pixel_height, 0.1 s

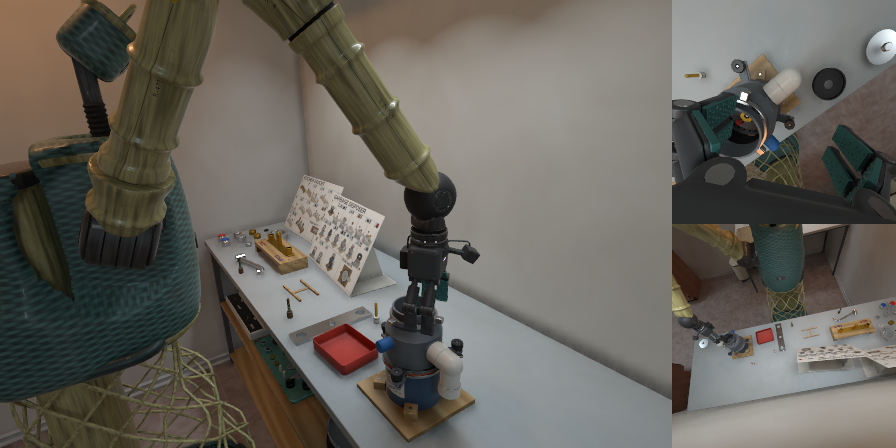R 144 406 637, -1 100 0, -44 -1 -90, 112. Base. Camera 667, -2 32 95, 100 7 0

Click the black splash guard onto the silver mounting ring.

R433332253499493500500 B500500500
